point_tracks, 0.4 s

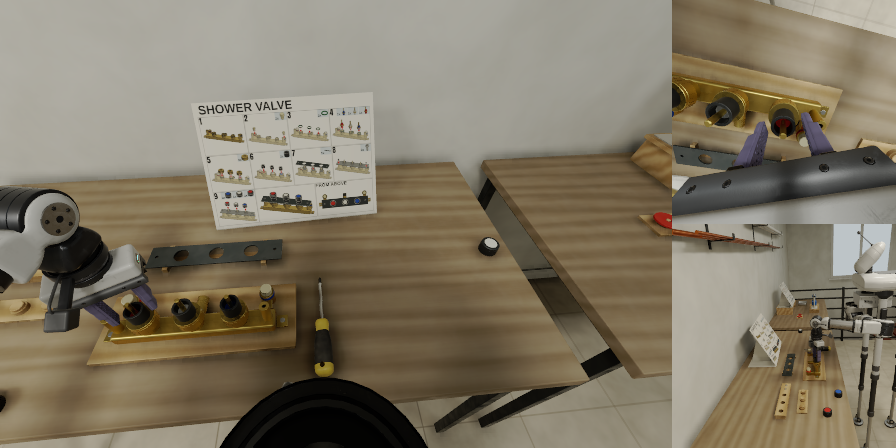R -344 144 491, 0 68 73, -87 36 -34, 47. Base. Head -6 47. Camera 559, 0 -68 -73
0: (86.9, 268.1, 0.403)
1: (152.8, 299.5, 0.502)
2: (108.6, 318.1, 0.479)
base: (0.000, 0.000, 0.000)
head: (-0.099, 0.819)

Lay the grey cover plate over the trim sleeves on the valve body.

0: (72.3, 235.6, 0.375)
1: (144.9, 271.8, 0.479)
2: (97.5, 298.6, 0.446)
